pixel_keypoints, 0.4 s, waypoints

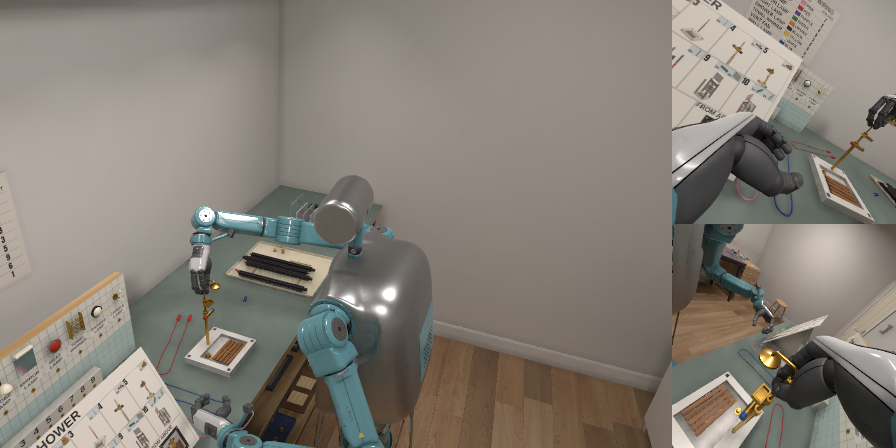R -401 202 1502, 7 94 34, -13 34 -93, 0, tips 16 43 123, 21 50 124, 4 51 125. L -316 460 1287, -5 -21 98, 100 3 6, 31, tips 15 -23 125, 21 -70 125, 4 -70 125. Base. Camera 1125, 6 -89 -46

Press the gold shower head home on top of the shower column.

R363544501370595501368600501t500496500i500504500m500504500 L370802500387760500370760500t500500500i500500500m500500500 B500500500
